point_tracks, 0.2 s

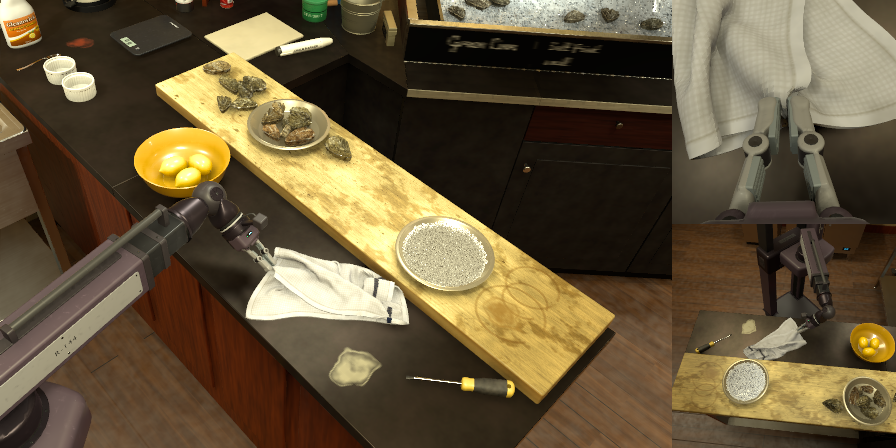R -149 89 1407, 62 74 27, -47 62 -63, 5. Camera 1093, 6 -69 -72
0: (231.8, 223.1, 1.375)
1: (270.9, 259.3, 1.415)
2: (264.9, 266.7, 1.400)

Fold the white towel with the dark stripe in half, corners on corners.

0: (232.7, 223.6, 1.376)
1: (270.3, 261.0, 1.416)
2: (265.5, 266.9, 1.403)
